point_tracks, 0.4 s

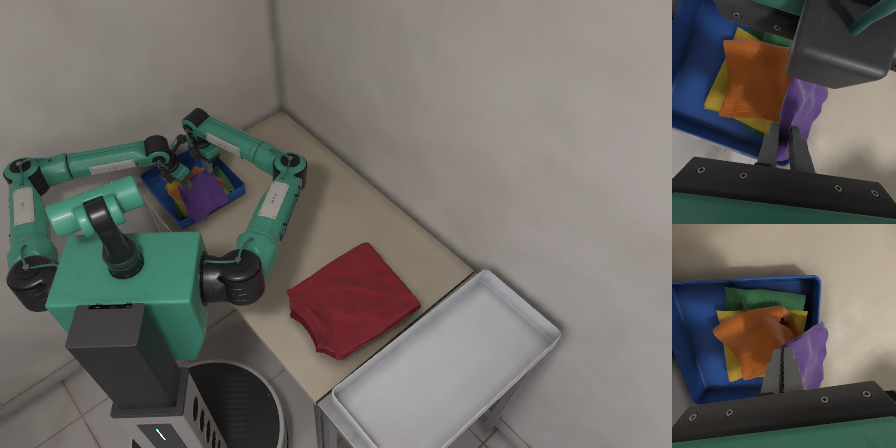R -443 -194 1922, 0 62 78, 74 53 -41, 2. L -505 -137 1874, 20 42 88, 79 46 -40, 14. Base. Camera 1543, 0 -61 -79
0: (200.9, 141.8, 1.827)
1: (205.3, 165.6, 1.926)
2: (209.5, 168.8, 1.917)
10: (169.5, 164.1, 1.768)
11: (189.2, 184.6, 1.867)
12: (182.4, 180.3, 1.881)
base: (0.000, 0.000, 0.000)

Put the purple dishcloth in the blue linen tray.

0: (198.0, 140.3, 1.846)
1: (202.7, 164.0, 1.945)
2: (206.5, 166.9, 1.937)
10: (167.0, 162.2, 1.787)
11: (186.0, 182.1, 1.888)
12: (180.6, 178.7, 1.898)
